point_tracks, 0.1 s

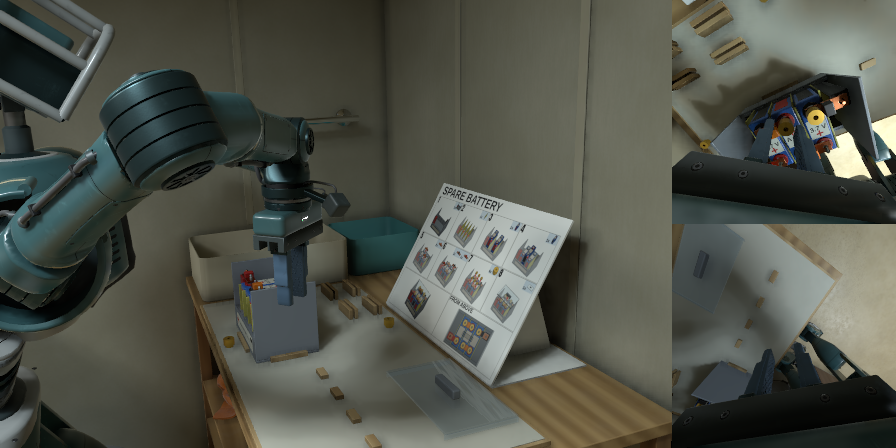R -61 94 859, 3 97 23, -43 22 -88, 28. L -96 87 1210, 5 97 24, -32 24 -92, 28. Base. Camera 1289, -5 -97 -23
0: (287.4, 206.3, 0.831)
1: (299.7, 285.5, 0.880)
2: (282.6, 296.5, 0.838)
10: (281.6, 207.6, 1.181)
11: (280.7, 271.4, 1.188)
12: (290.5, 263.9, 1.232)
base: (0.000, 0.000, 0.000)

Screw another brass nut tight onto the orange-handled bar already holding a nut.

0: (287.4, 206.3, 0.831)
1: (299.6, 285.5, 0.880)
2: (282.6, 296.5, 0.838)
10: (280.9, 203.5, 1.180)
11: (280.1, 267.3, 1.187)
12: (289.9, 259.9, 1.231)
